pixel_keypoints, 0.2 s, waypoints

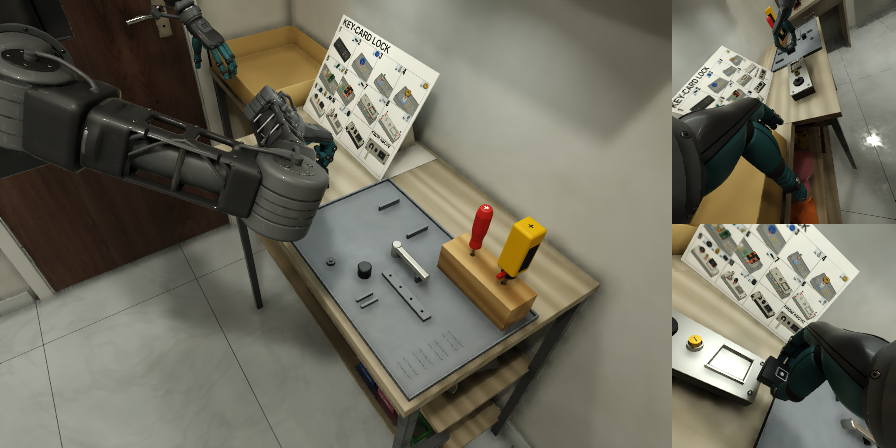R -50 -141 1095, 5 70 71, 80 -45 39, 34, tips 15 21 124, 24 70 126, 6 70 125, -10 43 56. L -359 -448 1342, 0 71 71, -84 -38 39, 96, tips 15 12 123, 21 -106 124, 4 -106 125, -13 -107 122. Base. Camera 783, -1 -71 -71

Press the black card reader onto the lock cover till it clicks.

R464338533463407533475396528t502523494i499488497m500488496r500500500 L368207500t500500500
